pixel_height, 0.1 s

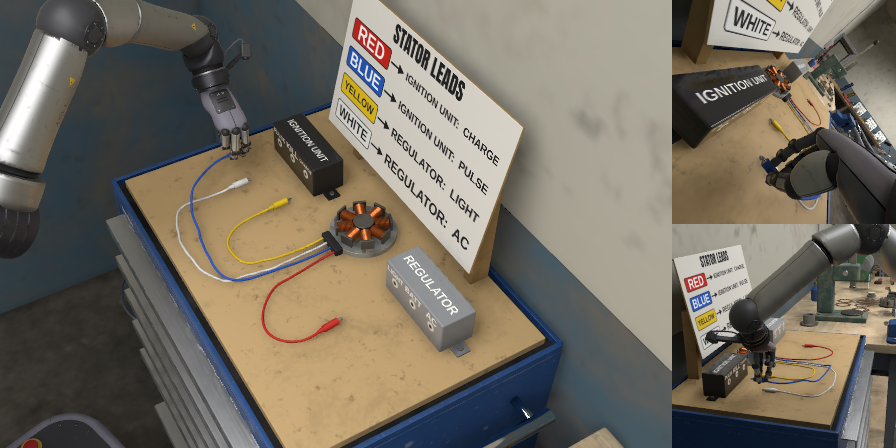R -173 1012 1184, 0 100 0, 48 0 -88, 3, tips 13 30 105, 19 47 105, 1 44 104, -8 36 47. Base. Camera 1067, 0 71 70, 100 0 0

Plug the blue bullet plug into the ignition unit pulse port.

R247148047500502500497t503528487i498487494m503492496r500500500 B500500500
